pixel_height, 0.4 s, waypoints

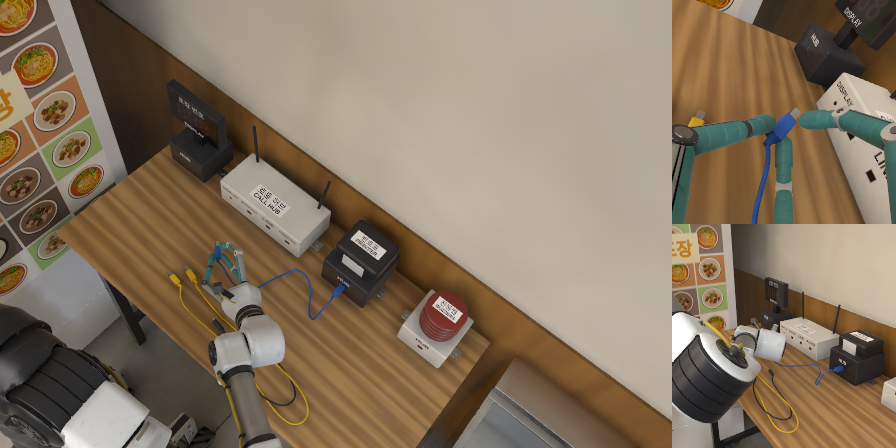R -136 1260 643, -38 37 84, 90 -3 42, 18, tips 0 -14 202, 19 11 199, -9 5 201. Base. Camera 1335, 9 86 51, 99 -10 0

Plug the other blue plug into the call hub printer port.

R238259071502530550486t500506498i499499500m507491496 B500500500
